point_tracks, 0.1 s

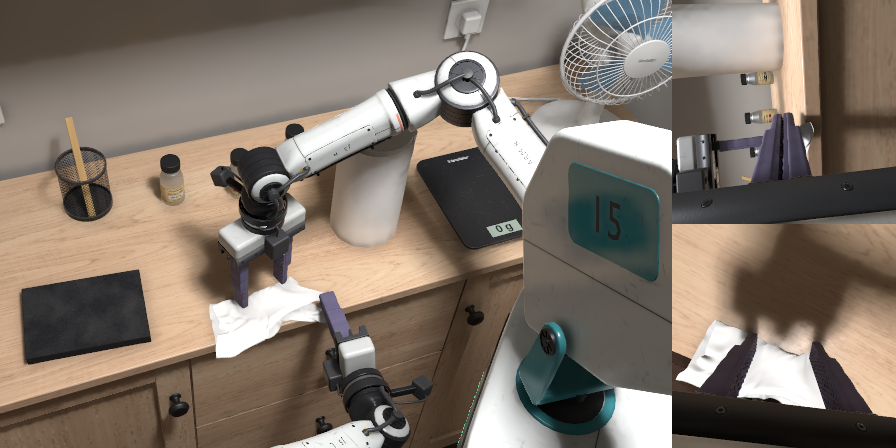R -120 100 1363, -8 65 76, 75 -46 47, 67. L -12 124 1339, -29 -62 73, 5 75 66, 1. Camera 1962, 9 -65 -76
0: (261.3, 237.7, 1.272)
1: (238.0, 298.8, 1.342)
2: (281.2, 272.1, 1.383)
10: (350.5, 357.8, 1.252)
11: (328.0, 306.2, 1.346)
12: (327.3, 296.8, 1.332)

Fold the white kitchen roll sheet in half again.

0: (261.2, 238.5, 1.273)
1: (237.9, 299.4, 1.344)
2: (281.1, 272.7, 1.385)
10: (351.7, 358.3, 1.251)
11: (329.4, 306.3, 1.345)
12: (328.7, 297.5, 1.332)
